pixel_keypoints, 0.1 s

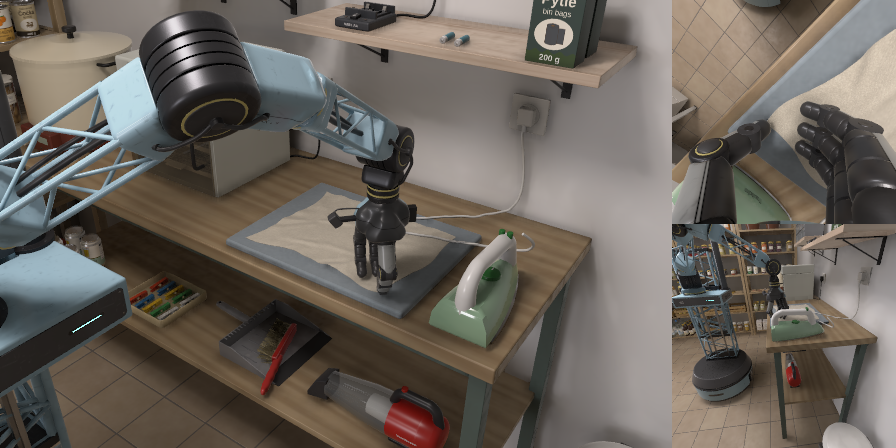R 87 101 1275, 0 86 51, -15 -50 85, 35, tips 0 -30 175, 30 29 177, 0 29 177, -30 28 178. Camera 1631, 0 -87 -50

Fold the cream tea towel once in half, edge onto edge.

R545499501545590499540563503t500497501i500501501m500502500r500502500
